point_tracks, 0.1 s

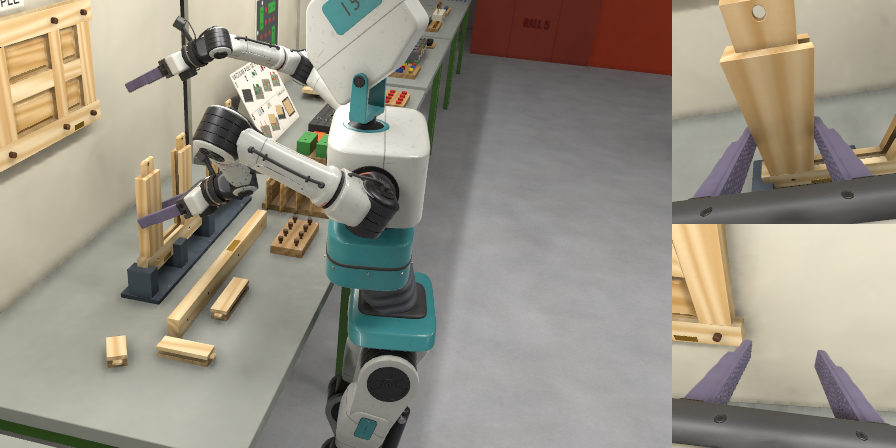R -510 -371 1835, -85 29 43, 30 -41 86, 82. L -432 -21 1650, -87 30 38, 24 -42 88, 70. Base. Camera 939, 6 -89 -45
0: (174.7, 63.7, 1.783)
1: (129.3, 86.0, 1.791)
2: (150.2, 77.0, 1.879)
10: (192.1, 198.1, 1.604)
11: (160.3, 206.5, 1.689)
12: (142.4, 222.1, 1.611)
base: (0.000, 0.000, 0.000)

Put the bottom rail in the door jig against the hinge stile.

0: (174.6, 63.7, 1.784)
1: (129.3, 86.0, 1.791)
2: (150.2, 77.0, 1.879)
10: (191.8, 197.9, 1.604)
11: (162.3, 205.0, 1.699)
12: (140.1, 224.4, 1.602)
base: (0.000, 0.000, -0.001)
